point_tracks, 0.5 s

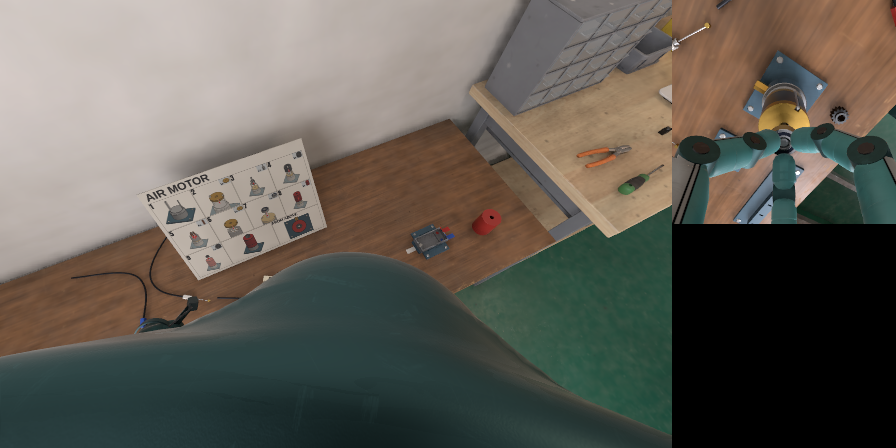R -338 282 647, 0 44 90, 46 80 -39, 11, tips 0 -12 150, 13 8 150, -12 7 150. Base. Camera 839, 0 -44 -90
0: (157.3, 343.4, 0.539)
1: (185.1, 340.1, 0.653)
2: (188.6, 353.3, 0.641)
3: (0.000, -0.012, 0.150)
4: (0.013, 0.008, 0.150)
5: (-0.012, 0.007, 0.150)
base: (0.000, 0.000, 0.000)

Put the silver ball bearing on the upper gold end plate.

0: (158.6, 343.6, 0.543)
1: (186.6, 342.6, 0.655)
2: (188.9, 351.0, 0.647)
3: (0.000, -0.005, 0.146)
4: (0.001, 0.001, 0.143)
5: (-0.001, 0.000, 0.143)
